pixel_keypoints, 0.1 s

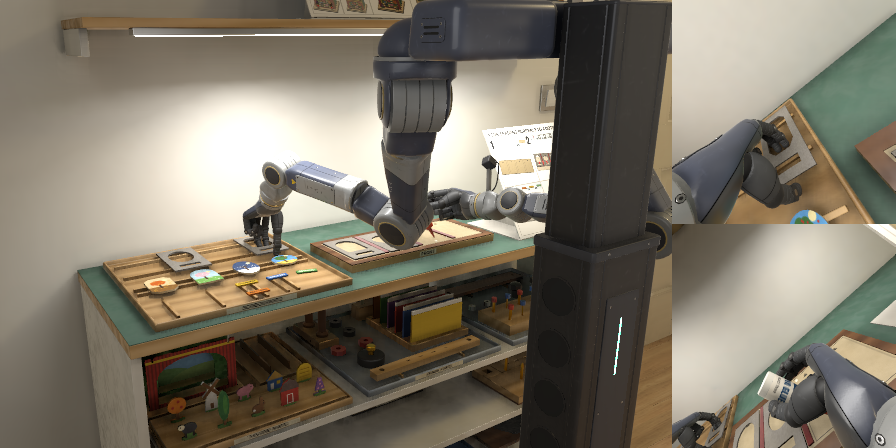R 205 -47 1544, -97 20 16, 10 -27 96, 32, tips 15 21 125, 24 67 125, 6 68 126, -10 42 58, -21 41 53. L -159 54 1528, 1 96 27, 53 23 -82, 55, tips 15 -11 124, 23 -82 125, 6 -82 126, -10 -40 66, -22 -39 59. Base. Camera 1337, -1 -96 -28

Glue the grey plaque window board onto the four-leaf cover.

R635451500585469504585463494t501508499i500496499m500497499r500500500l500500500 L431460500439537502427527498t500495500i500505500m500505500r500500500l500500500 B500500500
